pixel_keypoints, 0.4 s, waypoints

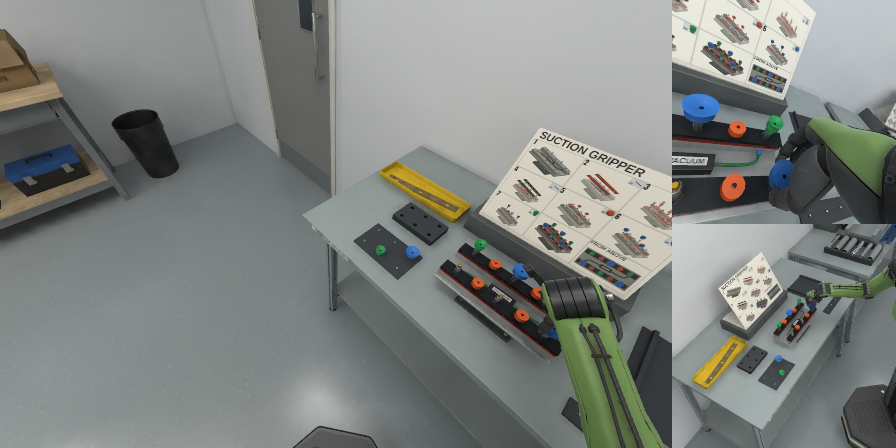R 480 229 606, 0 67 74, 99 -11 10, 31, tips 15 23 124, 25 68 125, 5 70 125, -11 43 56. Base. Camera 1598, 0 -67 -74

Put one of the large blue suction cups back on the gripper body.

R753616501702657499728650501t500491500i500509500m500508500r500499502 B500500500
